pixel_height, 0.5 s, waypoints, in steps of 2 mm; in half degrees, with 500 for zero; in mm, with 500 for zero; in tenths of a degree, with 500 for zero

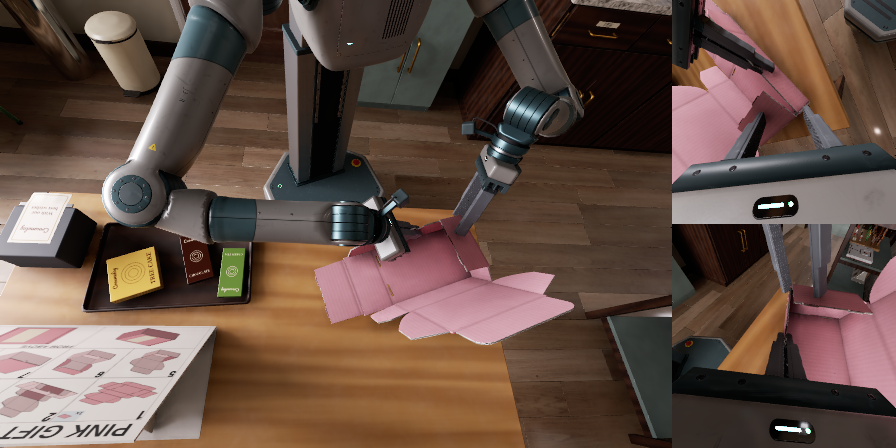R 258 639 299, 72 64 26, 33 1 -94, 3. L 356 596 314, -16 88 -44, 31 47 83, 70. Base. Camera 1482, 10 90 44, 99 -11 0

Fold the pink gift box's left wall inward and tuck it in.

R414231421499499500521 L459220442500499500496 B500500500
